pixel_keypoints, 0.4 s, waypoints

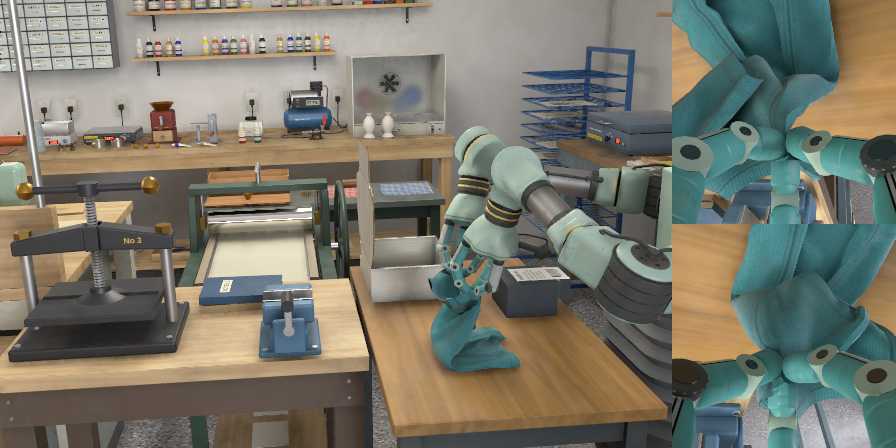R 235 92 1409, -18 98 0, -11 -2 -99, 1, tips 0 -10 144, 8 4 142, -7 3 142. L 245 119 1312, -23 86 47, 29 52 -81, 2, tips 0 10 143, 7 -4 142, -8 -4 143. Base. Camera 622, -3 -96 -27

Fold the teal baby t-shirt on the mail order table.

R624467497615559502616560491t500521487i475486480m525487480 L648501496633596492625578501t500480487i476514480m527514478 B500501500
